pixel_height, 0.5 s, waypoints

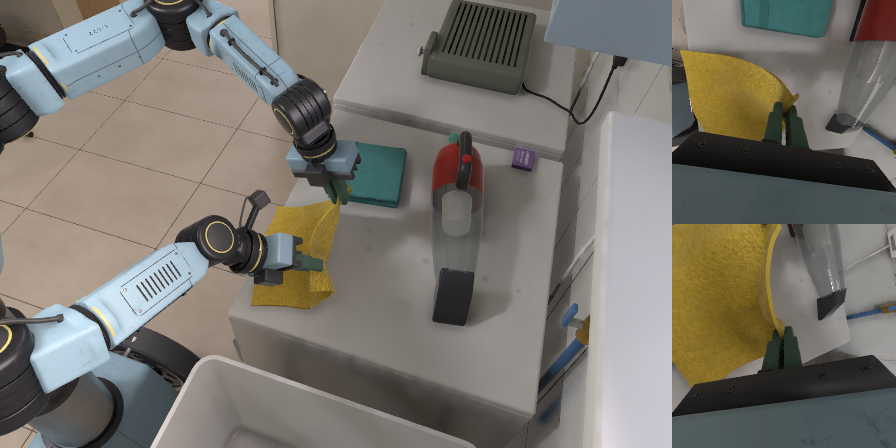R -31 754 491, 72 65 25, 70 -67 -24, 3. L 13 727 623, 29 96 -3, 90 -29 -31, 7. Camera 858, 1 79 61, 100 -1 0

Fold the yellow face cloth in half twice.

R312261135500500500497 L349201126500500500501
